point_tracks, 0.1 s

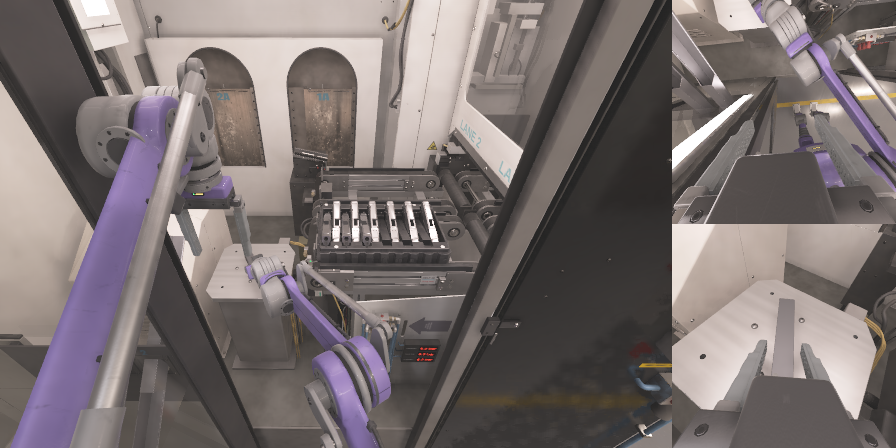R -271 141 1015, -39 8 92, 87 -30 39, 44. L -205 44 544, 0 79 61, 100 0 -1, 80. Camera 1626, 0 -79 -61
0: (259.7, 267.4, 0.905)
1: (244.5, 268.7, 1.003)
2: (263.2, 261.9, 1.028)
10: (203.1, 190.1, 0.471)
11: (248.7, 247.7, 0.544)
12: (193.0, 247.4, 0.545)

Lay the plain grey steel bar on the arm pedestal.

0: (259.4, 264.8, 0.893)
1: (241.5, 267.2, 0.987)
2: (265.2, 258.7, 1.019)
10: (203.1, 189.9, 0.471)
11: (248.7, 247.5, 0.544)
12: (193.0, 247.3, 0.544)
